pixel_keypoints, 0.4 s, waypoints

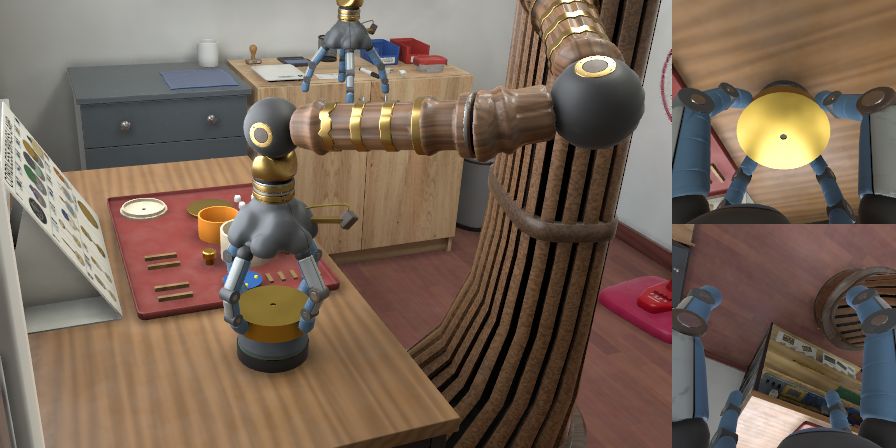R 26 -375 2049, -4 91 42, 9 42 -90, 195, tips 0 -110 179, 109 0 179, 0 109 179, -109 0 179. L -95 124 1141, -4 91 42, 77 29 -57, 113, tips 0 66 179, 67 0 178, 0 -67 178, -66 0 178. Base. Camera 681, 4 -91 -42

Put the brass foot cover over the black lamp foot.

R511229500505280500513310500t500500500i500500500m500500500r500500500 L437521504465648507410607500t500488498i482500497m500518497r517500497 B500500500
